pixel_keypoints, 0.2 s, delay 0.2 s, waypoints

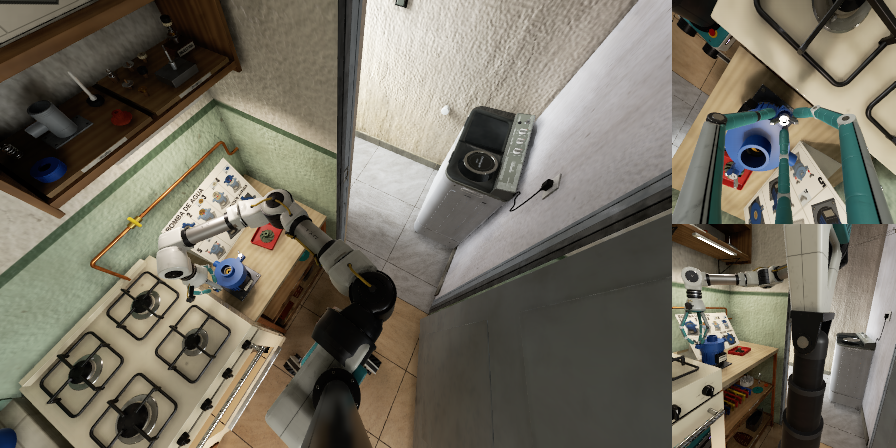R -487 251 1020, 0 46 89, -93 -32 16, 32, tips 0 -22 199, 19 11 200, -20 11 200. Base. Camera 1986, 0 -46 -89

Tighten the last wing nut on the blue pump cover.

R364580500383594501374590499t500505500i495497500m505497500 B500500500
